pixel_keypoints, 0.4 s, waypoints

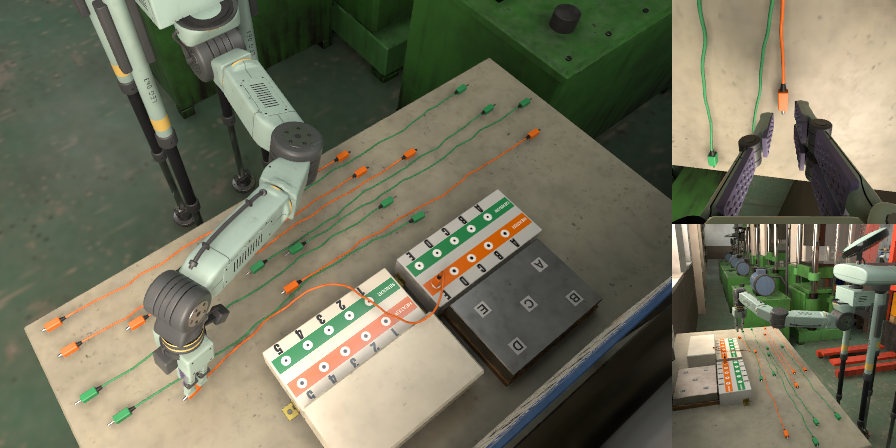R -255 264 923, -15 64 76, 75 57 -33, 21. Base. Camera 1009, 1 -52 -86

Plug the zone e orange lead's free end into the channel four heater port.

R356692560352725554367748555
